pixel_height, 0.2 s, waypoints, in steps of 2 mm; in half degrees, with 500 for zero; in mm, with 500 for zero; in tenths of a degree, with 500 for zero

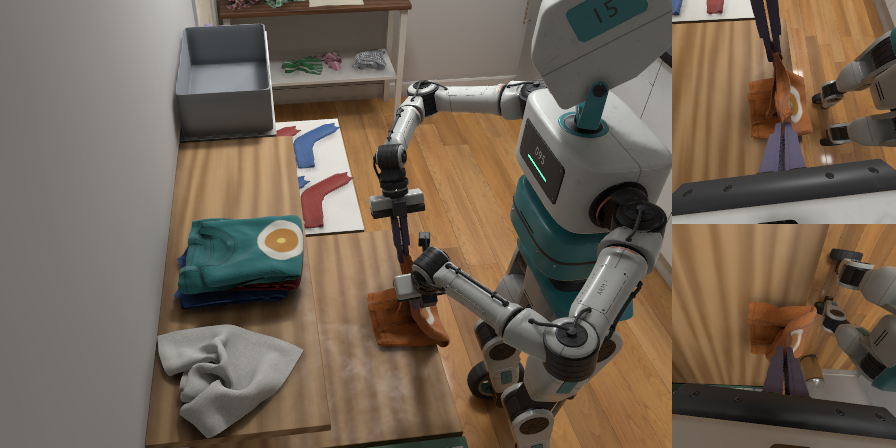R 172 1091 1118, 15 90 -40, 98 -10 14, 4. L 195 1092 967, 3 90 43, 98 -10 15, 4. Base. Camera 2006, 0 66 75, 100 0 0

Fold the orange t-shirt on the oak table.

R396261449502500489498 L411307449501500489499 B499500500
